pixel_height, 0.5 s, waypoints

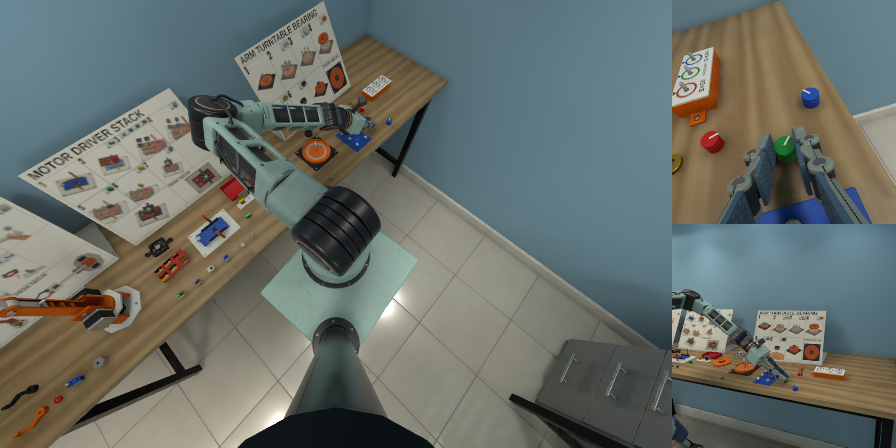R 139 705 724, 59 59 55, 68 -1 -73, 22. Base. Camera 735, 0 93 36, 100 0 0

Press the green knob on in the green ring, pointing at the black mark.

R369115065500500500488
